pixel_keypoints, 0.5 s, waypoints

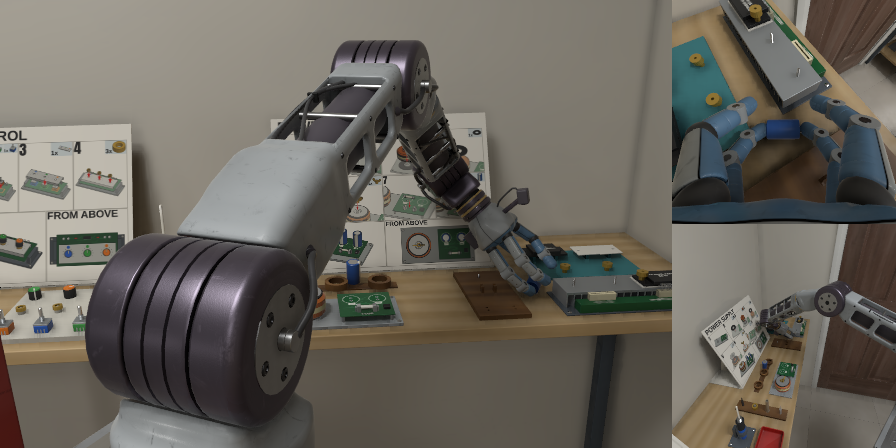R 352 90 1105, 66 74 -9, -44 29 -85, 58, tips 18 -37 146, 18 37 147, -18 27 149, -18 -28 148. Base. Camera 476, -2 -95 -32

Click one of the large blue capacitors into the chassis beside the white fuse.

R653489496703555495697577498t500500500i500500500m500490498r500510498 B500500500
